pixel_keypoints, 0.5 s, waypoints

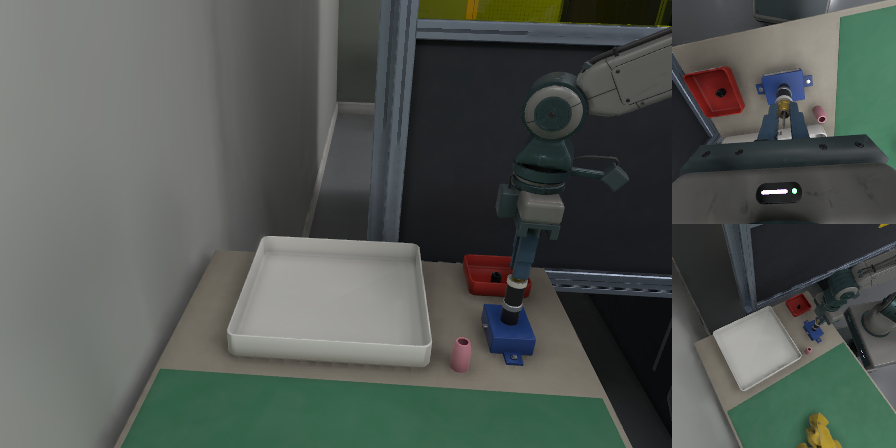R 254 57 762, -3 88 47, -15 46 -88, 15. Camera 523, 2 -89 -46

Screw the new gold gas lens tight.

R699442500679548506685573494
